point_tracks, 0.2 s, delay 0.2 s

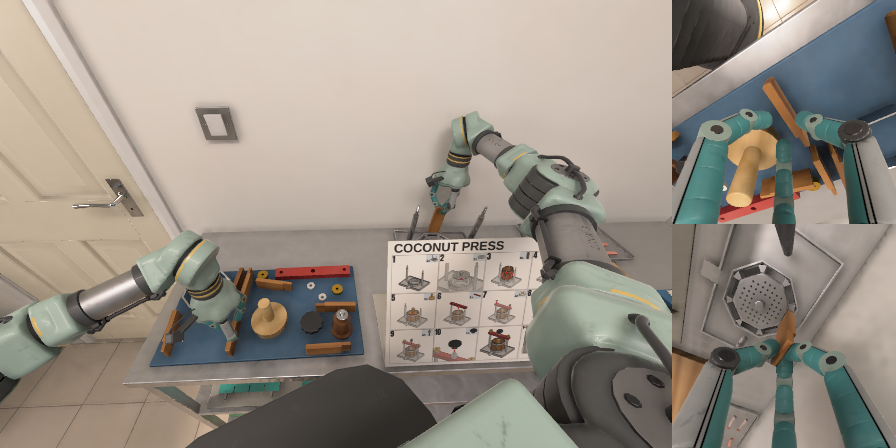R 332 -51 772, 0 78 63, 3 -63 78, 3, tips 0 -14 147, 5 5 146, -7 5 145. L -246 234 573, 0 75 66, -100 3 -4, 29, tips 0 23 147, 20 -11 146, -19 -11 146. Base. Head -24 41. Camera 631, 0 -75 -67
0: (453.0, 171.8, 0.696)
1: (442.5, 208.9, 0.763)
2: (440.3, 204.6, 0.780)
3: (0.000, -0.014, 0.147)
4: (0.005, 0.005, 0.146)
5: (-0.007, 0.005, 0.145)
10: (211.9, 295.3, 0.493)
11: (218.3, 324.4, 0.572)
12: (239.8, 323.3, 0.574)
13: (0.000, 0.023, 0.147)
14: (0.020, -0.011, 0.146)
15: (-0.019, -0.011, 0.146)
base: (0.000, 0.000, 0.000)
head: (-0.420, 0.722)

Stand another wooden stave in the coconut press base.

0: (452.4, 174.1, 0.699)
1: (441.8, 210.4, 0.767)
2: (439.8, 206.7, 0.783)
3: (0.000, -0.003, 0.141)
4: (-0.005, -0.003, 0.139)
5: (0.003, -0.002, 0.138)
10: (211.7, 295.4, 0.493)
11: (218.1, 324.5, 0.572)
12: (239.7, 323.4, 0.574)
